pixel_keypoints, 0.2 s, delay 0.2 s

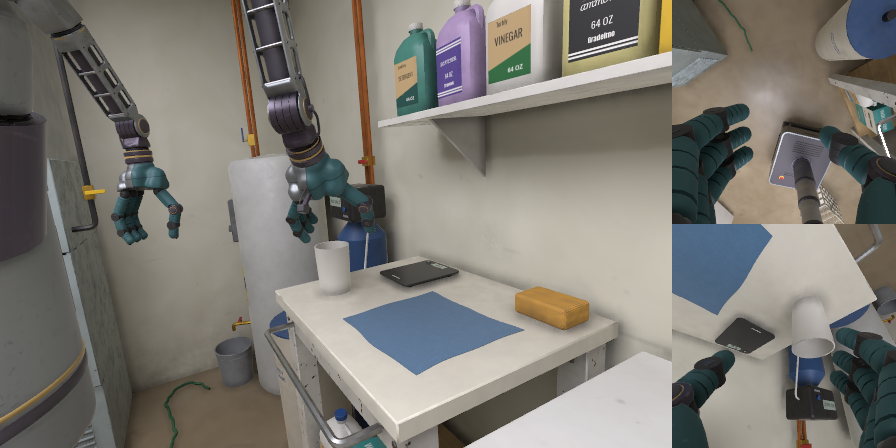R 3 4 990, 29 68 67, -93 2 38, 150, tips 0 -90 232, 37 88 235, 0 88 235, -37 88 235. L -619 29 1226, 10 98 19, 99 -8 -11, 103, tips 0 69 232, 37 -63 235, 0 -63 235, -37 -63 235. Camera 424, -9 -98 -18

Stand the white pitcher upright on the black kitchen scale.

R468466548513505551457506551t500500500i500501500m500501500r500501500 L311459500334509501303513500t500498500i500499500m500499500r500499500
